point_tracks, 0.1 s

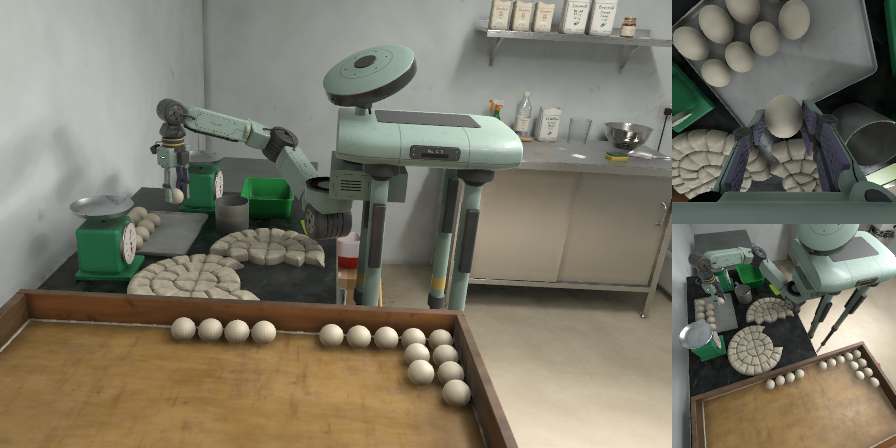R -480 -90 1731, -5 93 35, 50 -28 82, 44. Base. Camera 717, 6 -93 -36
0: (172.8, 153.8, 1.689)
1: (167.0, 195.5, 1.704)
2: (182.5, 190.4, 1.757)
base: (0.000, 0.000, 0.000)

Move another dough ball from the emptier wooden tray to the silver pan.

0: (164.7, 149.5, 1.736)
1: (157.7, 189.6, 1.756)
2: (175.3, 185.5, 1.803)
